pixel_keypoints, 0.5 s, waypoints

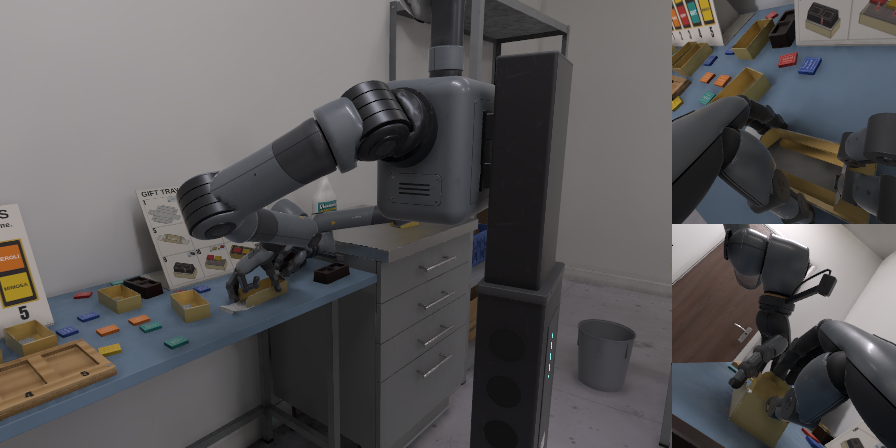R -154 122 1212, -49 69 -54, -30 -71 -63, 24, tips 17 25 124, 25 65 125, 6 65 125, -13 40 67. L -203 171 1149, 10 91 40, 98 -17 14, 90, tips 17 6 123, 28 -100 125, 6 -100 125, -13 -40 67. Base. Camera 1229, -2 -98 -21

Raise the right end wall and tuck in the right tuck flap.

R466521503446574501440562505t500506499i500498499m500498499r500500494 L411539500441595500401607502t500500500i500500500m500501501r500500500 B500500500
